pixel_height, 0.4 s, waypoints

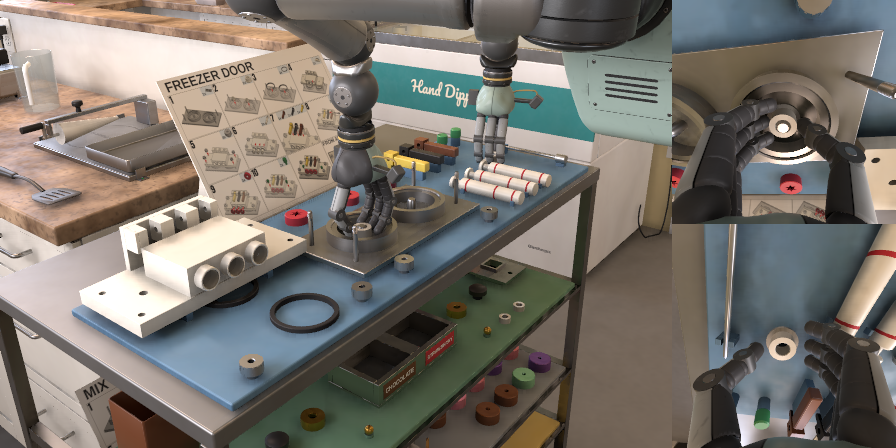R 317 529 1503, -1 100 -3, -36 -3 -93, 47, tips 0 -33 145, 23 32 146, 0 32 146, -23 32 146. L 23 519 1126, 3 100 4, -78 4 -63, 30, tips 0 24 145, 23 -17 146, 0 -24 147, -23 -18 146. Base. Camera 566, -2 42 91, 100 4 0

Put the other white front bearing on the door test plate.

R492152034500500500478t500512500i500488500m500488500r500488500 L360203088500500500507t500505500i500491501m500497500r500492501 B500500500
